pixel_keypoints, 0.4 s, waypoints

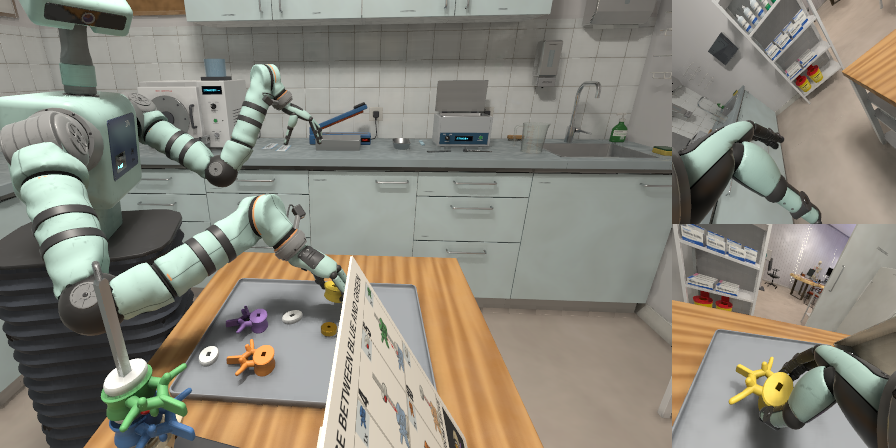R -3 129 750, 27 73 63, 77 22 -60, 41, tips 13 11 104, 18 65 105, 3 64 105. L -100 -247 1147, 1 93 37, -98 8 -17, 81, tips 13 10 103, 18 -89 104, 3 -90 105. Base. Camera 1305, -1 -93 -37

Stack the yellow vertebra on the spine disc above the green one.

R466492424479558428498570436t501514498i500491499m500495499 L464313500 B500500500
